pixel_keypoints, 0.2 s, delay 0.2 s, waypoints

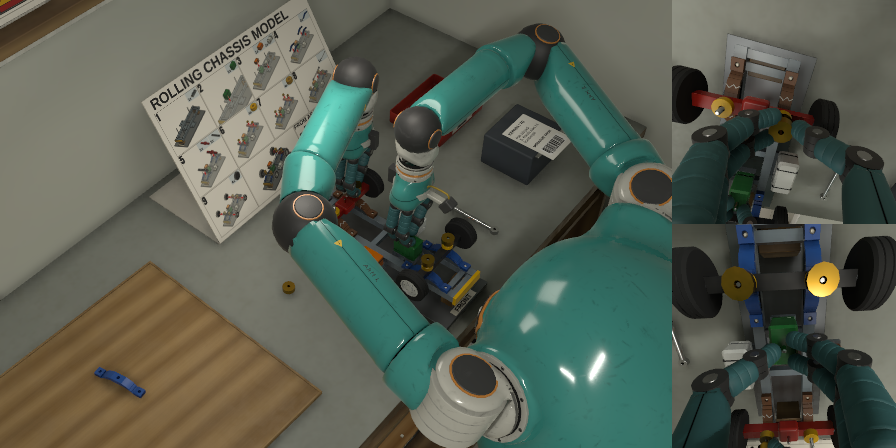R 125 14 1611, 0 67 74, -62 58 -53, 5, tips 0 -11 145, 12 10 147, -12 11 146. L 34 -75 1681, 1 67 74, 46 -66 59, 10, tips 0 14 144, 12 -10 145, -12 -15 146. Base. Camera 1315, -1 -67 -74

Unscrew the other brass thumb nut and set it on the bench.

R575445507577508508566526505t500495502i500506502m500500500 L517362500514431498519441502t500474486i500518491m500524489 B500500500
